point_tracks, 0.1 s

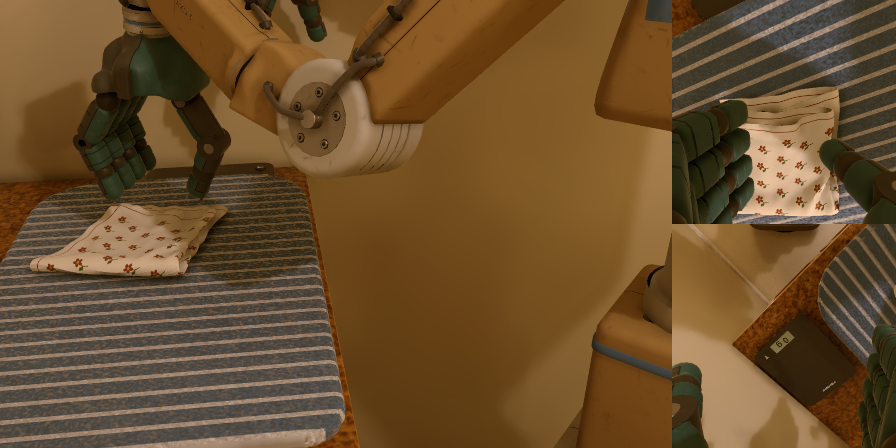R -90 -275 1066, 2 89 46, -62 37 -69, 156, tips 0 -96 181, 43 93 184, 14 93 184, -14 93 184, -43 93 184. L -218 -64 903, -6 86 51, 97 18 -19, 67, tips 0 49 181, 43 -44 184, 14 -44 184, -14 -44 184, -43 -44 184. Camera 515, -1 -89 -46
0: (269.3, -49.2, 1.010)
1: (312.6, 26.0, 1.127)
2: (230.9, 49.3, 1.005)
3: (0.000, -0.096, 0.181)
4: (0.043, 0.093, 0.184)
5: (0.014, 0.093, 0.184)
6: (-0.014, 0.093, 0.184)
7: (-0.043, 0.093, 0.184)
10: (154.0, 79.2, 0.842)
11: (192.8, 177.1, 0.895)
12: (129.1, 165.8, 0.911)
13: (0.000, 0.049, 0.181)
14: (0.043, -0.044, 0.184)
15: (0.014, -0.044, 0.184)
16: (-0.014, -0.044, 0.184)
17: (-0.043, -0.044, 0.184)

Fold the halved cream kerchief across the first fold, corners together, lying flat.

0: (269.0, -49.3, 1.010)
1: (312.4, 25.9, 1.126)
2: (230.7, 49.3, 1.005)
10: (146.0, 75.3, 0.853)
11: (175.7, 175.8, 0.893)
12: (136.2, 159.2, 0.931)
13: (0.000, 0.043, 0.181)
14: (0.043, -0.041, 0.184)
15: (0.014, -0.041, 0.184)
16: (-0.014, -0.041, 0.184)
17: (-0.043, -0.041, 0.184)
